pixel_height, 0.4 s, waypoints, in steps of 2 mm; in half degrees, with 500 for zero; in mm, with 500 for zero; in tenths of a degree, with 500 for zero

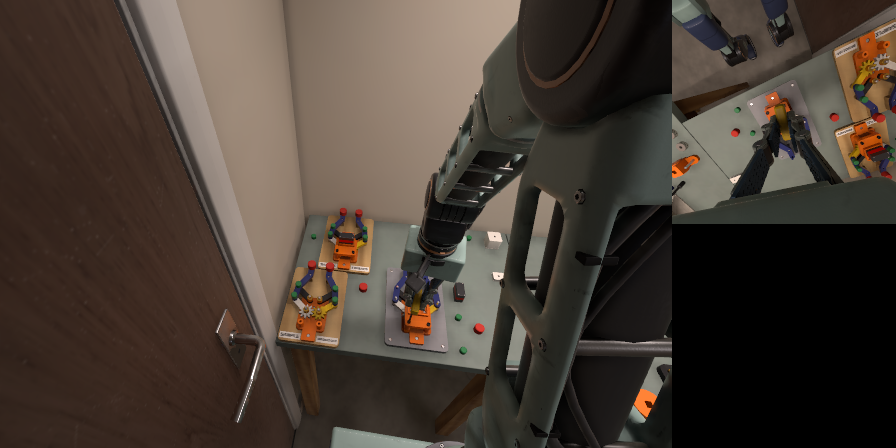R 166 587 344, 1 100 1, -95 0 30, 14. Base. Camera 1536, 0 73 69, 100 0 0

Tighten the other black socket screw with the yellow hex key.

R416299473500534500486 B500500500
